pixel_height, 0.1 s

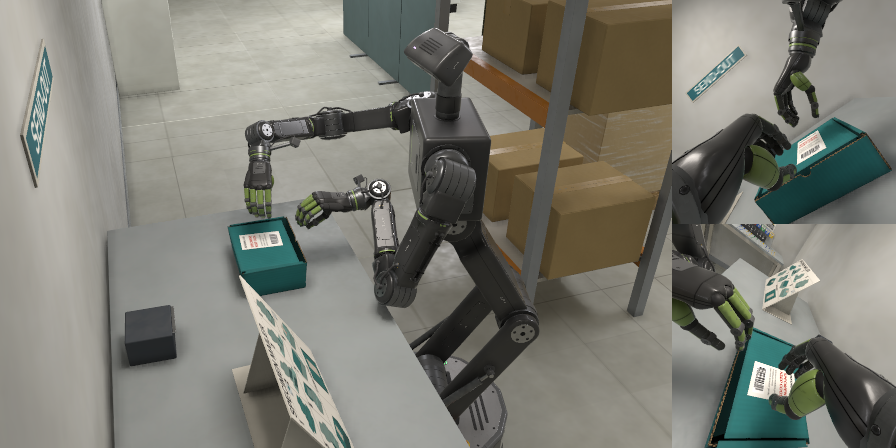R -203 962 1626, 5 98 -17, -1 -17 -99, 39, tips 15 20 124, 21 74 126, 4 74 125, -13 74 122, -27 76 110. L -98 984 1600, -67 73 -14, 71 68 18, 22, tips 15 -28 124, 21 -66 126, 3 -65 125, -13 -64 122, -28 -66 109. Base. Camera 1119, -1 53 85, 100 1 0

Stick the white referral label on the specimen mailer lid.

R261198171507504500512t500495500i500507500m500507500r500507500l500508500 L302218160503503485525t500518500i500483499m501484500r500485500l500483500 B500500500
